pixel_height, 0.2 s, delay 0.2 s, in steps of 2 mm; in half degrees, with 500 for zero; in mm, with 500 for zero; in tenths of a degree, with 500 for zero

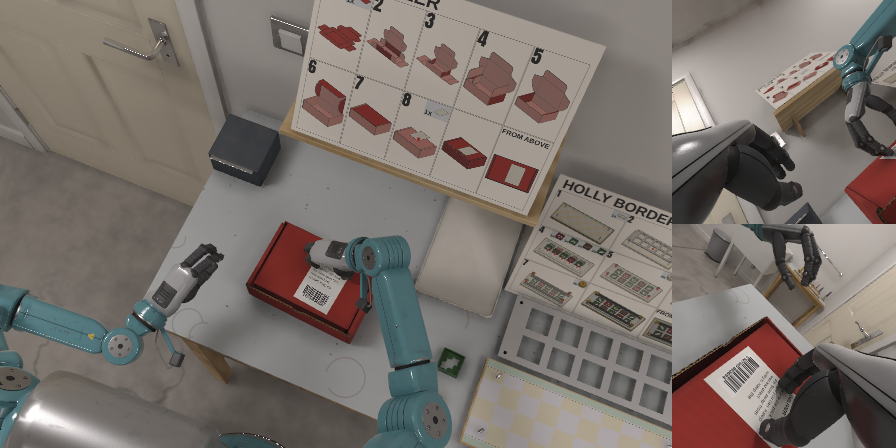R -8 1336 463, 3 100 5, -89 0 45, 45, tips 15 16 124, 19 77 125, 4 77 125. L -229 1264 452, 53 53 67, -32 85 -42, 16, tips 15 -32 125, 21 -62 125, 4 -62 125. Base. Camera 2281, 0 92 39, 100 0 0

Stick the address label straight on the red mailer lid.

R326277470499500499501t501500500i502500500m500500500 L213261508500500500501t500500500i500500500m500500500
